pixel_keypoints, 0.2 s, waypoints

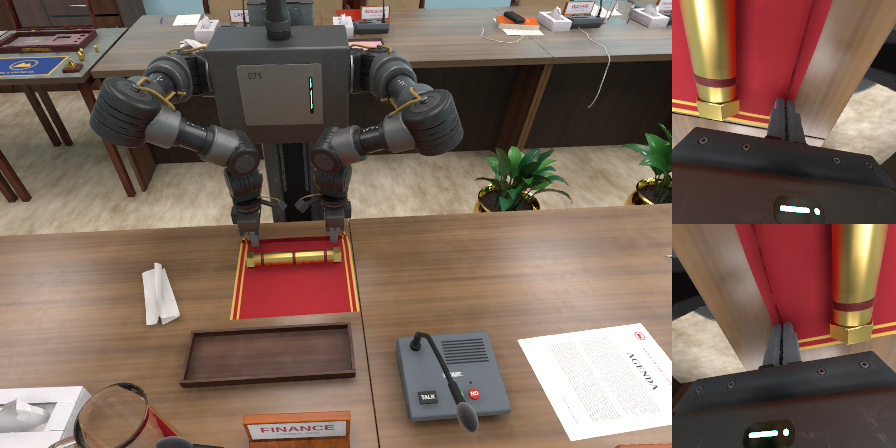R -219 46 1105, 1 73 68, 7 68 -73, 2. L -6 35 1115, 0 73 68, -7 -68 73, 2. Base. Camera 1557, 0 -73 -68

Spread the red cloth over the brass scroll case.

R412474494419520493419526498 L497467494497514493497520499 B500500500
